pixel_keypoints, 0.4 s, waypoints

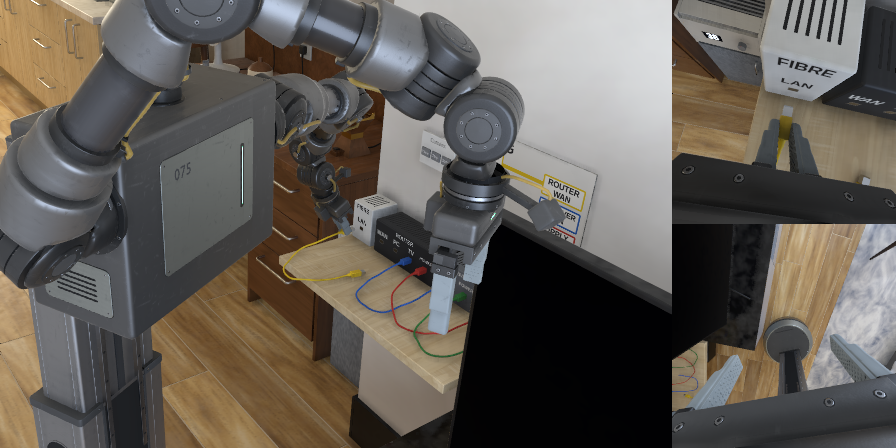R 136 80 846, -6 89 46, -45 38 -81, 110. L 22 11 2010, 35 66 67, 60 40 -70, 14. Base. Camera 1781, 6 -89 -46

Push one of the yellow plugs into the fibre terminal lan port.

R634461500637567500600647500 L497461504514509507510504502
